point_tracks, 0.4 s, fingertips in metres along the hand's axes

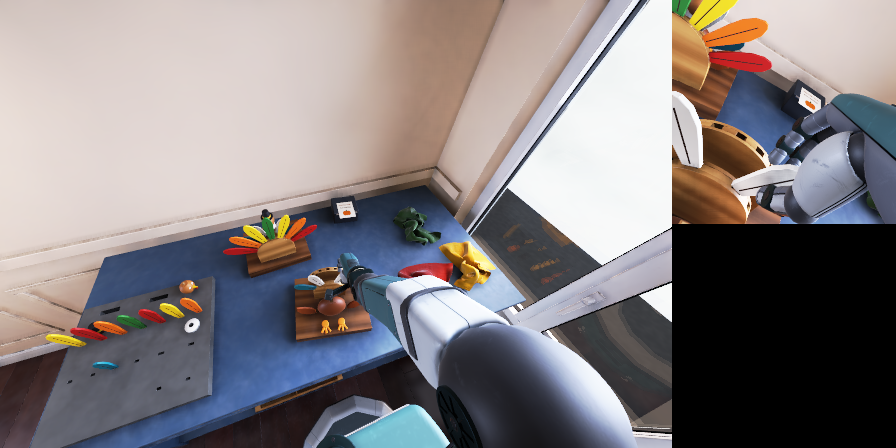R 21 166 734, -16 54 82, -6 -84 54, 21, tips 15 28 124, 22 64 125, 4 63 125. Base. Head 70 50. Camera 855, 0 -64 -77
0: (349.2, 258.4, 0.635)
1: (341.9, 279.6, 0.723)
2: (341.0, 267.6, 0.745)
3 thumb: (0.015, 0.028, 0.124)
4 index: (0.022, 0.064, 0.125)
5 middle: (0.004, 0.063, 0.125)
base: (0.000, 0.000, 0.000)
head: (1.221, 0.874)

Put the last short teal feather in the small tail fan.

0: (351.9, 254.9, 0.624)
1: (344.1, 277.1, 0.711)
2: (343.3, 264.6, 0.734)
4 index: (0.022, 0.066, 0.125)
5 middle: (0.004, 0.066, 0.125)
base: (0.000, 0.000, -0.001)
